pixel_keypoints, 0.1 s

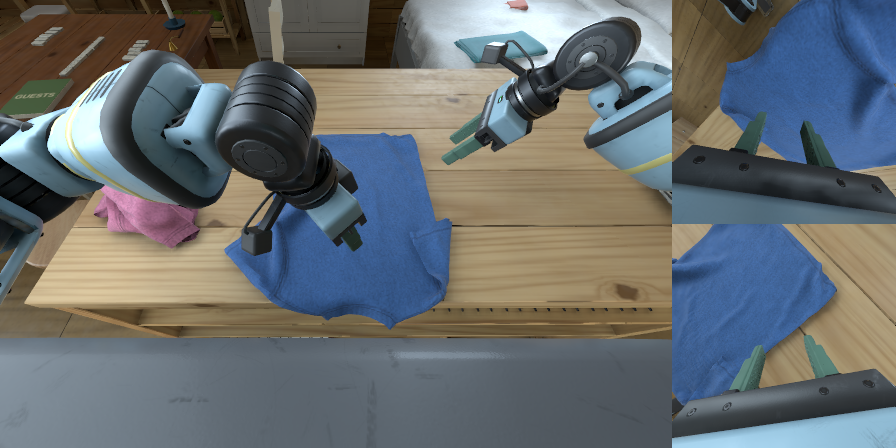R 227 -148 487, -43 28 86, 45 -75 48, 55. L 10 9 385, 31 43 85, -58 -62 53, 49. Base. Head 0 58. Camera 1266, 0 -53 -85

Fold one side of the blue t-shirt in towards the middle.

R666305557602384553614350550 L520459494520493502553533516 B500500500
